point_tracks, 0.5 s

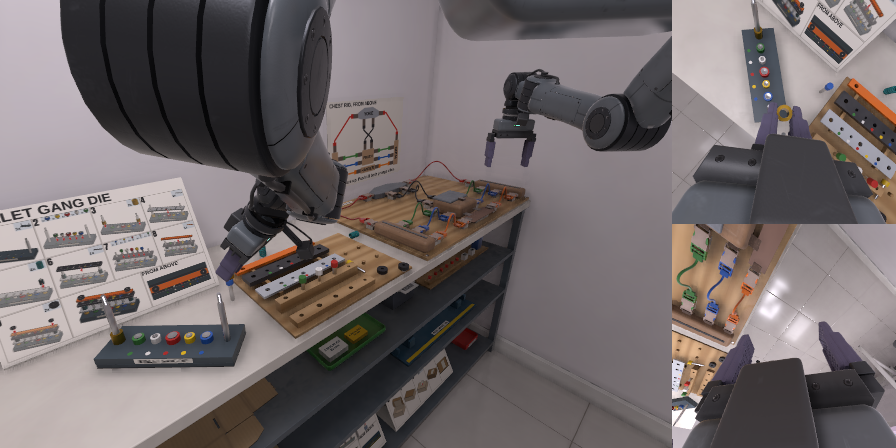R 506 -184 971, 2 92 40, 100 1 -8, 94. L -195 81 601, -57 66 50, 31 -39 87, 20. Base. Camera 490, -2 -92 -40
0: (513.4, 119.1, 0.922)
1: (485.6, 161.3, 0.975)
2: (525.4, 161.1, 0.966)
10: (258.5, 224.4, 0.541)
11: (235.2, 261.7, 0.618)
12: (222.2, 272.8, 0.583)
base: (0.000, 0.000, 0.000)

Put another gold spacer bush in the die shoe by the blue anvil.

0: (513.4, 119.1, 0.922)
1: (485.6, 161.3, 0.975)
2: (525.4, 161.2, 0.966)
10: (248.3, 238.8, 0.540)
11: (220.8, 278.9, 0.603)
12: (214.6, 285.1, 0.585)
